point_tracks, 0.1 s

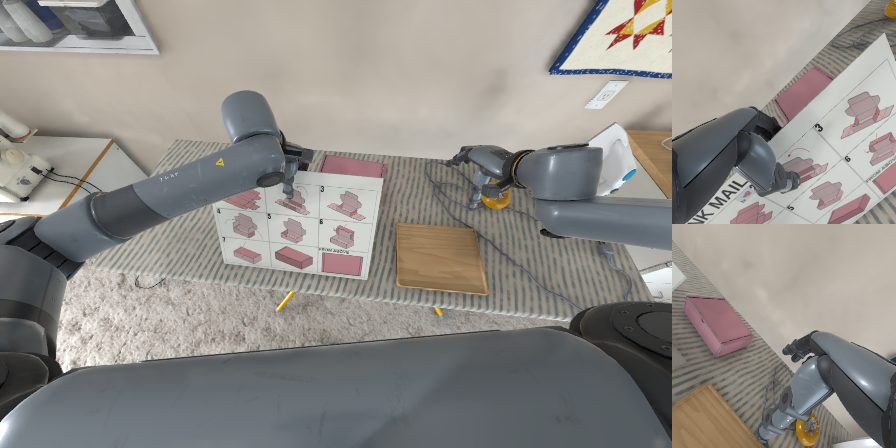R 298 -97 575, -1 38 93, -16 -91 37, 96, tips 17 -13 122, 29 106 123, 6 107 125, -18 107 121. L -98 -92 582, -5 68 73, -24 71 -67, 44, tips 16 -17 124, 26 -77 125, 6 -77 125, -15 -77 121. Base. Head -5 59. Camera 1591, 0 -51 -86
0: (493.4, 147.6, 0.464)
1: (471.6, 203.6, 0.553)
2: (453.9, 161.3, 0.597)
3: (0.017, -0.013, 0.122)
4: (0.029, 0.106, 0.123)
5: (0.006, 0.107, 0.125)
6: (-0.018, 0.107, 0.121)
10: (289.2, 136.9, 0.494)
11: (288.7, 192.7, 0.561)
12: (298.1, 176.5, 0.604)
13: (0.016, -0.017, 0.124)
14: (0.026, -0.077, 0.125)
15: (0.006, -0.077, 0.125)
16: (-0.015, -0.077, 0.121)
base: (0.000, 0.000, 0.000)
head: (-0.079, 1.032)

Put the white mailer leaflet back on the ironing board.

0: (493.3, 147.5, 0.464)
1: (471.5, 203.5, 0.553)
2: (453.8, 161.3, 0.597)
4: (0.029, 0.106, 0.124)
5: (0.006, 0.106, 0.125)
6: (-0.018, 0.106, 0.121)
10: (288.9, 134.0, 0.491)
11: (288.4, 190.5, 0.557)
12: (297.9, 174.3, 0.600)
13: (0.017, -0.017, 0.124)
14: (0.026, -0.078, 0.125)
16: (-0.016, -0.077, 0.121)
head: (-0.077, 1.031)
